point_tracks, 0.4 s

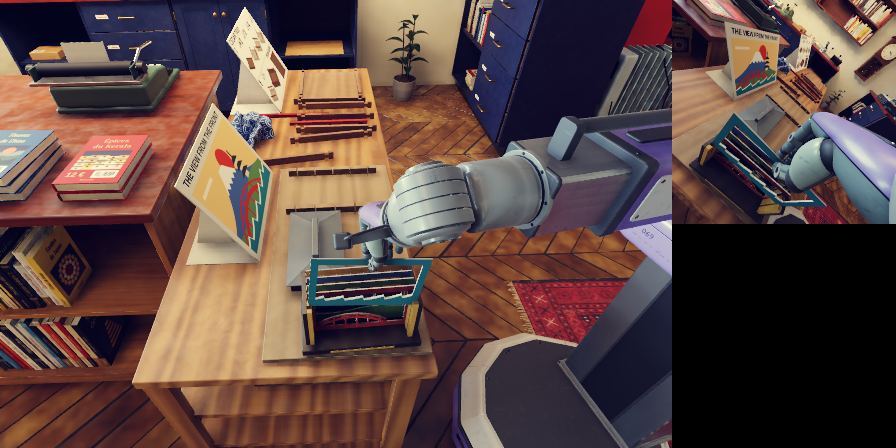R 55 54 592, -2 73 68, -19 -67 72, 0, tips 15 39 122, 20 54 121, 4 53 123, -13 52 119, -28 50 106. Base. Camera 680, -1 -73 -68
0: (378.6, 197.6, 0.511)
1: (372.8, 263.2, 0.585)
2: (369.4, 253.6, 0.599)
3: (0.015, 0.039, 0.122)
4: (0.020, 0.054, 0.121)
5: (0.004, 0.053, 0.123)
6: (-0.013, 0.052, 0.119)
7: (-0.028, 0.050, 0.106)
base: (0.000, 0.000, 0.000)

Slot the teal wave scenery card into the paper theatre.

0: (373.5, 200.0, 0.515)
1: (371.4, 265.0, 0.589)
2: (368.0, 255.4, 0.604)
3: (0.015, 0.045, 0.120)
4: (0.021, 0.052, 0.120)
5: (0.004, 0.050, 0.122)
6: (-0.013, 0.051, 0.119)
